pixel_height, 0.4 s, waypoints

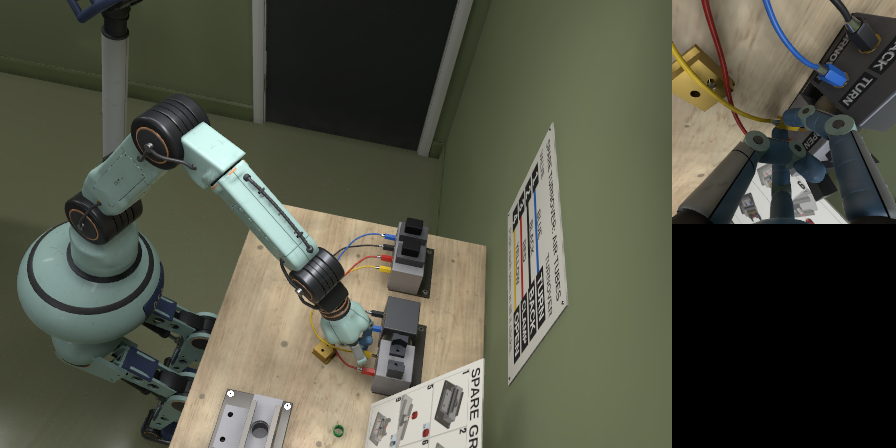R 155 1085 585, 42 90 -9, 88 -43 -18, 17, tips 0 28 100, 11 1 143, -11 1 143. Camera 1137, 7 76 64, 100 -10 0

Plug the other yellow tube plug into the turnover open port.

R364351052500500500485i482497490m517497490
